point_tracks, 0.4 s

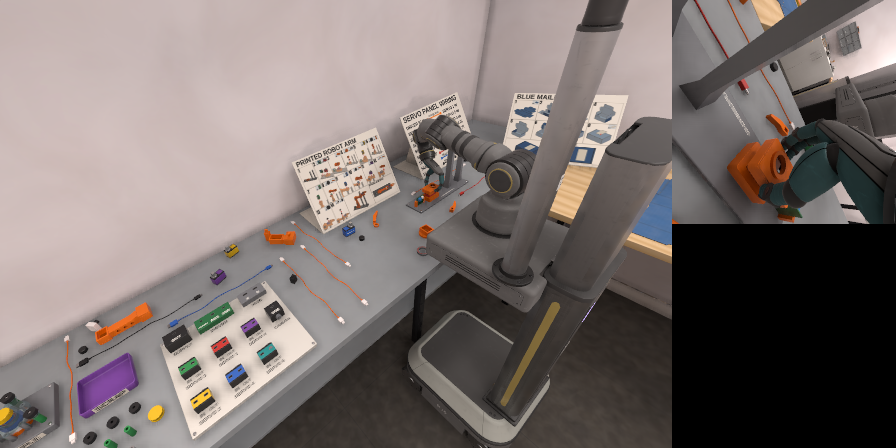R 402 -155 1291, -15 89 44, 61 43 -66, 39, tips 13 14 104, 20 65 105, 6 65 105. Base. Camera 785, -11 -78 -62
0: (439.2, 158.1, 1.238)
1: (425.1, 183.6, 1.311)
2: (436.6, 188.6, 1.272)
3: (0.013, 0.014, 0.104)
4: (0.020, 0.065, 0.105)
5: (0.006, 0.065, 0.105)
base: (0.000, 0.000, 0.000)

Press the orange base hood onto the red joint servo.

0: (439.3, 159.3, 1.241)
1: (426.6, 185.3, 1.309)
2: (435.2, 189.0, 1.280)
3: (0.014, 0.030, 0.101)
4: (0.019, 0.057, 0.104)
5: (0.005, 0.058, 0.103)
